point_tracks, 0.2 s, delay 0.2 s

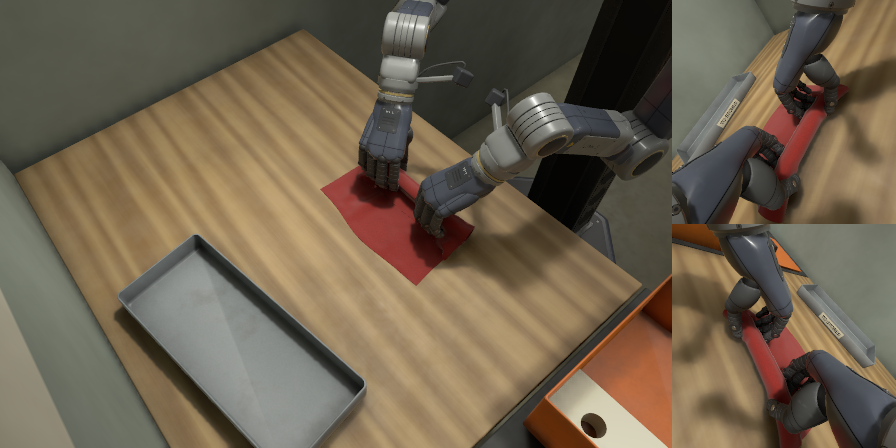R 106 -90 957, 11 54 83, -35 80 -48, 21, tips 24 31 124, 22 71 126, 4 62 126, -12 56 122, -28 58 109. L 179 -15 899, 10 55 83, 99 -13 -3, 20, tips 22 -32 123, 21 -71 126, 3 -62 125, -13 -58 121, -28 -60 109. Base. Camera 1574, -5 -58 -81
0: (393.0, 126.5, 0.857)
1: (397.5, 164.5, 0.967)
2: (390.6, 181.8, 0.947)
3: (0.024, 0.031, 0.124)
4: (0.022, 0.071, 0.126)
5: (0.004, 0.062, 0.126)
6: (-0.012, 0.056, 0.122)
7: (-0.028, 0.058, 0.109)
10: (446.8, 169.1, 0.800)
11: (453.2, 212.5, 0.899)
12: (429.6, 215.7, 0.900)
13: (0.022, -0.032, 0.123)
14: (0.021, -0.071, 0.126)
15: (0.003, -0.062, 0.125)
16: (-0.013, -0.058, 0.121)
17: (-0.028, -0.060, 0.109)
base: (0.000, 0.000, 0.000)

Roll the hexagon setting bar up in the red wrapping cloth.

0: (376.1, 130.7, 0.839)
1: (394.5, 160.3, 0.948)
2: (390.6, 173.1, 0.940)
3: (0.019, 0.059, 0.113)
4: (0.020, 0.045, 0.119)
5: (0.005, 0.052, 0.121)
10: (430.9, 176.5, 0.779)
11: (449.4, 207.9, 0.881)
12: (434.7, 211.5, 0.887)
13: (0.019, -0.061, 0.110)
14: (0.021, -0.047, 0.119)
15: (0.004, -0.053, 0.121)
16: (-0.013, -0.059, 0.121)
